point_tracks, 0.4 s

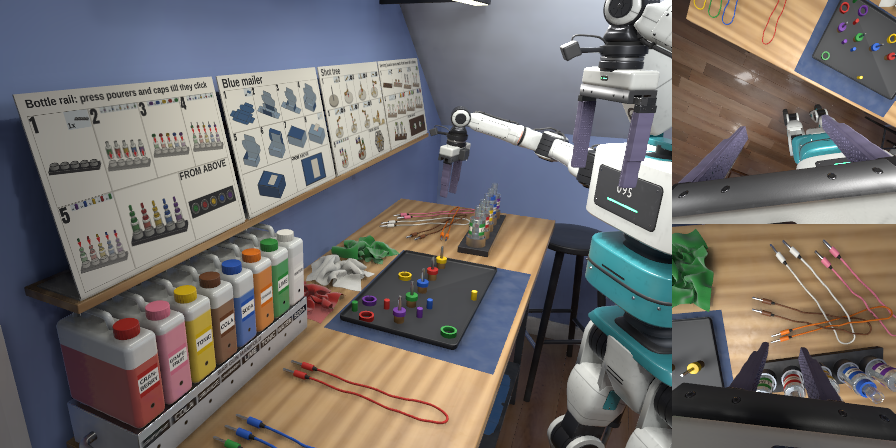R 388 -113 1763, -6 91 40, 66 -26 71, 52. L 456 -93 876, 0 94 34, -12 -34 93, 128. Base. Camera 1548, 0 -94 -34
0: (452.8, 156.8, 1.715)
1: (442.1, 192.7, 1.738)
2: (452.6, 188.2, 1.789)
10: (613.7, 97.1, 0.835)
11: (576.4, 159.2, 0.945)
12: (629.1, 179.9, 0.807)
base: (0.000, 0.000, 0.000)

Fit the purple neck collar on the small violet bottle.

0: (442.2, 167.5, 1.643)
1: (432.0, 205.1, 1.662)
2: (441.4, 199.6, 1.717)
